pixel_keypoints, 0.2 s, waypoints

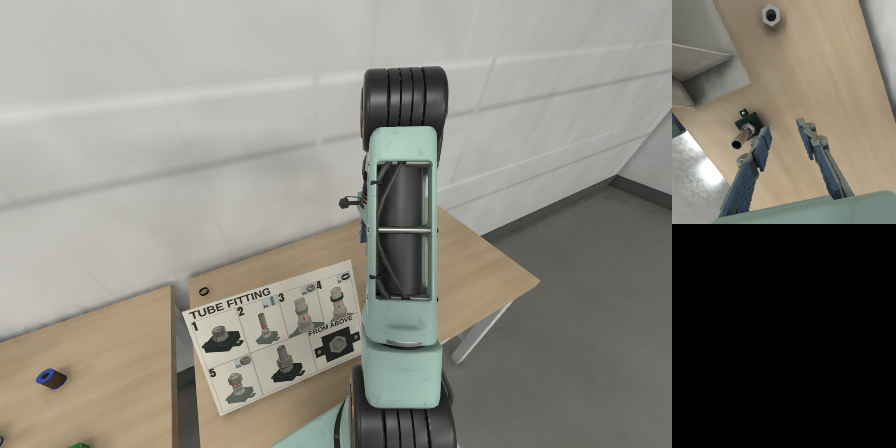R 103 65 832, -1 75 66, -25 -64 72, 46. Base. Camera 789, 0 -75 -66

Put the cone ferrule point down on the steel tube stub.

R520480523521531523515511521 B500500500
